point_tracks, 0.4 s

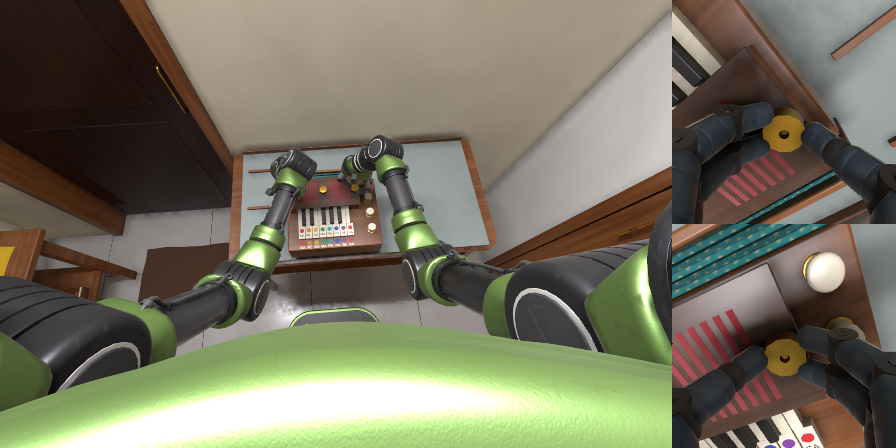R 63 -124 997, 1 36 93, 97 22 -10, 18, tips 0 -19 144, 12 17 146, -12 15 145. L -150 -108 990, 1 36 93, -78 -58 24, 18, tips 0 20 144, 12 -15 146, -12 -16 145. Base. Camera 1044, 0 -36 -93
0: (355.6, 166.9, 0.885)
1: (348.3, 185.0, 0.998)
2: (359.3, 187.3, 0.995)
3: (0.000, -0.019, 0.144)
4: (0.012, 0.017, 0.146)
5: (-0.012, 0.015, 0.145)
10: (284.0, 171.8, 0.878)
11: (286.0, 187.5, 0.995)
12: (294.4, 193.8, 0.986)
13: (0.000, 0.020, 0.144)
14: (0.012, -0.015, 0.146)
15: (-0.012, -0.016, 0.145)
base: (0.000, 0.000, 0.000)

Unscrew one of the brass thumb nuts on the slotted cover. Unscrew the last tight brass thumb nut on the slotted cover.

0: (356.3, 166.8, 0.884)
1: (351.4, 188.3, 0.992)
2: (356.0, 183.9, 0.999)
3: (0.000, -0.007, 0.141)
4: (0.012, 0.008, 0.143)
5: (-0.012, 0.009, 0.143)
10: (284.6, 171.5, 0.877)
11: (286.8, 191.6, 0.987)
12: (293.3, 189.3, 0.991)
13: (0.000, 0.008, 0.141)
14: (0.012, -0.008, 0.144)
15: (-0.012, -0.010, 0.143)
